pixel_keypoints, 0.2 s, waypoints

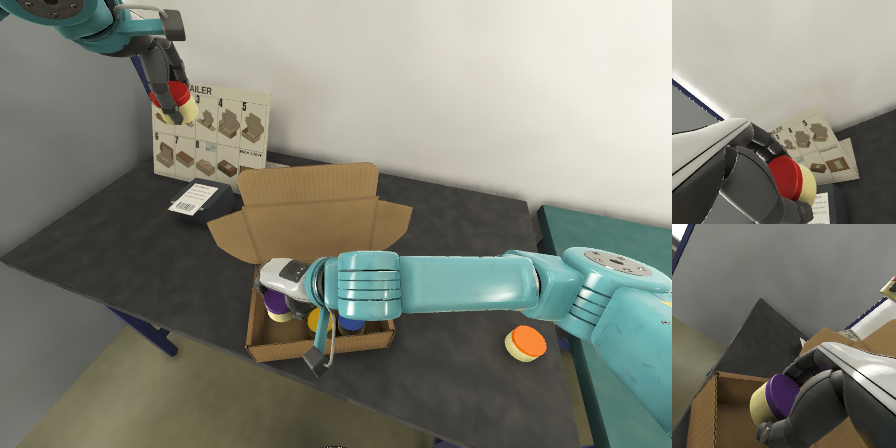R -91 131 461, -17 59 79, -81 -54 23, 49, tips 16 15 124, 21 79 126, 4 78 125. L -248 -194 425, -4 51 86, 19 85 -50, 47, tips 15 -11 124, 21 -73 125, 4 -74 126. Base. Head 4 46. Camera 1375, 0 -69 -72

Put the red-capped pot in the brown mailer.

R452588583461642571438616562t500517497i499489499m500495499 L296178499340330508343299491t500482498i499510498m499507499 B500500500 E500500
